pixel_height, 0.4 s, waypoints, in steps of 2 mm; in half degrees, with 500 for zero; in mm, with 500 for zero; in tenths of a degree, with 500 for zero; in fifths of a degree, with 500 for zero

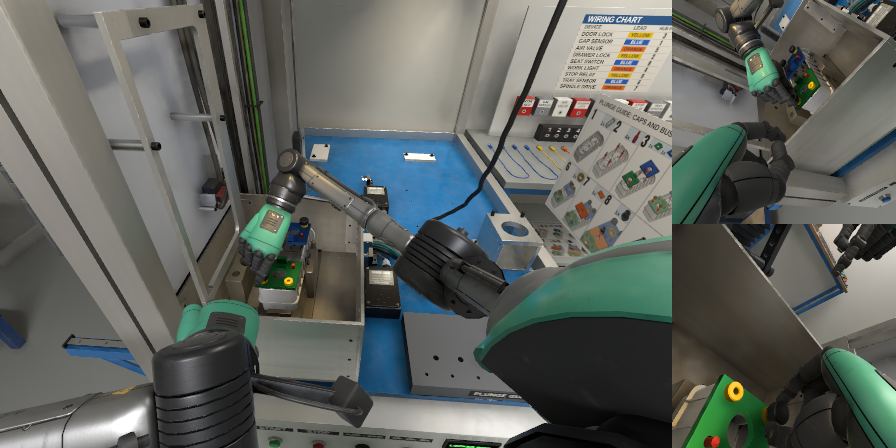R -140 456 441, -32 95 -2, -19 -9 -98, 9, tips 16 30 124, 16 63 126, 7 45 63, -10 43 56, -22 42 51. L -128 365 199, -35 93 7, 4 9 -100, 0, tips 33 -78 95, 29 -110 121, 5 -40 64, -10 -37 59, -22 -38 54. Base. Head -36 36. Camera 1437, 1 60 80, 100 -2 0

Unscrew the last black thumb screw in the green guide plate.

R261273491501573500504t500497500i500503500m500500500r500500500l500500500 L224366536500500500500t500500500i501501500m500500500r500500501l500500500 B500500500
